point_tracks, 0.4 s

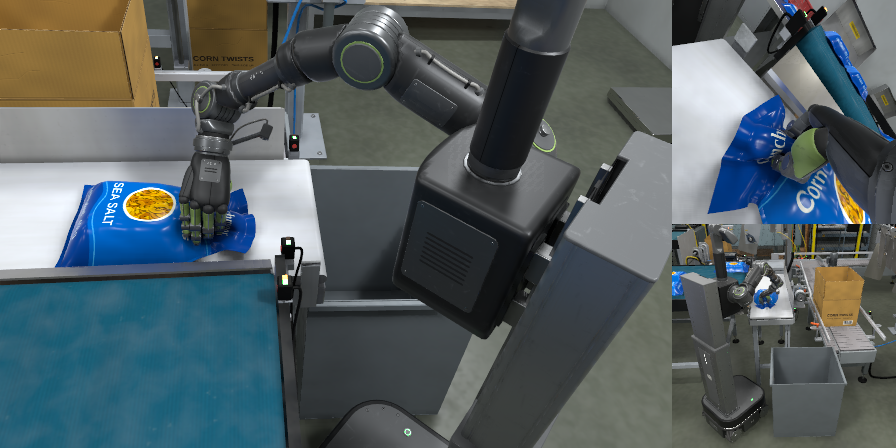R -214 4 995, -20 73 65, 6 67 -74, 16, tips 14 28 112, 25 56 111, 8 65 115, -10 85 112, -27 85 96. Camera 1570, 8 -72 -69
0: (217.9, 171.7, 0.916)
1: (214.4, 218.6, 1.008)
2: (212.4, 232.6, 0.981)
3: (0.014, 0.028, 0.112)
4: (0.025, 0.056, 0.111)
5: (0.008, 0.065, 0.115)
6: (-0.010, 0.085, 0.112)
7: (-0.027, 0.085, 0.096)

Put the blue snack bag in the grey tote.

0: (218.5, 172.4, 0.919)
1: (215.5, 222.5, 1.004)
2: (214.4, 230.1, 0.990)
3: (0.019, 0.054, 0.103)
4: (0.023, 0.042, 0.105)
5: (0.006, 0.049, 0.111)
6: (-0.011, 0.083, 0.112)
7: (-0.028, 0.083, 0.097)
